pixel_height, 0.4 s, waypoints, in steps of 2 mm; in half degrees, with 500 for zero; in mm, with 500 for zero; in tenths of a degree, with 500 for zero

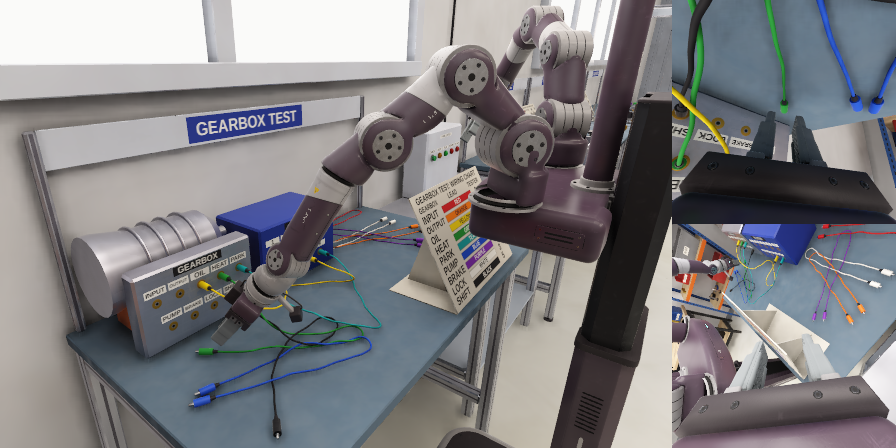R 423 218 1340, -54 68 -50, -14 51 85, 50. L -231 512 712, -64 77 9, -14 -1 -99, 26. Base. Camera 1431, 0 36 93, 100 0 0

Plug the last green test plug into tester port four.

R469133607500500500500 L210338451501499500500
